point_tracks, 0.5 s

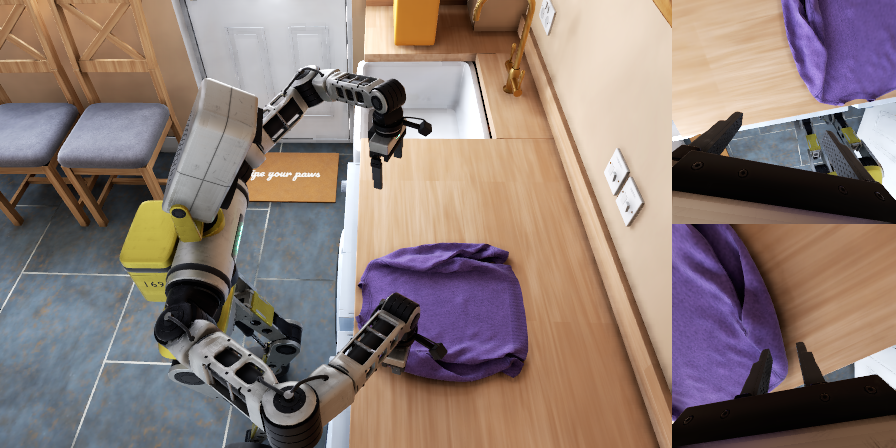R 140 302 1081, 9 65 76, -33 74 -59, 34. L 129 -137 1206, 8 65 75, -46 69 -55, 110. Base. Camera 1998, -4 -64 -77
0: (398.9, 333.8, 0.990)
1: (401.5, 348.6, 1.097)
2: (395.3, 370.8, 1.065)
10: (387.1, 128.5, 1.116)
11: (376.3, 184.4, 1.170)
12: (397.6, 151.1, 1.242)
base: (0.000, 0.000, 0.000)

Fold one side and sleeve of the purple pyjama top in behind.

0: (397.6, 338.5, 1.011)
1: (400.3, 352.5, 1.118)
2: (394.2, 374.4, 1.086)
10: (387.1, 128.5, 1.116)
11: (376.2, 184.5, 1.170)
12: (397.6, 151.2, 1.242)
